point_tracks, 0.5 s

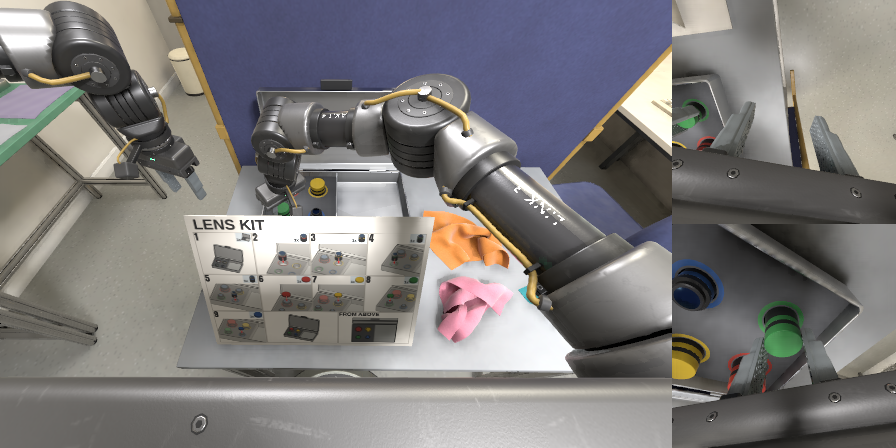R -147 -46 687, -18 39 90, -75 54 -38, 37. L -336 -78 575, 0 58 81, -94 -28 20, 60. Base. Head 0 54. Camera 603, 0 -58 -81
0: (280.1, 182.2, 0.579)
1: (289.3, 200.4, 0.698)
2: (271.8, 211.4, 0.676)
10: (156.0, 144.3, 0.478)
11: (172.2, 184.1, 0.583)
12: (201.2, 193.0, 0.567)
base: (0.000, 0.000, 0.000)
head: (0.002, 0.947)

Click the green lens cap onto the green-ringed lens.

0: (280.4, 184.0, 0.583)
1: (288.0, 202.9, 0.700)
2: (273.6, 211.8, 0.682)
10: (156.0, 144.5, 0.477)
11: (172.2, 184.3, 0.583)
12: (201.2, 193.1, 0.567)
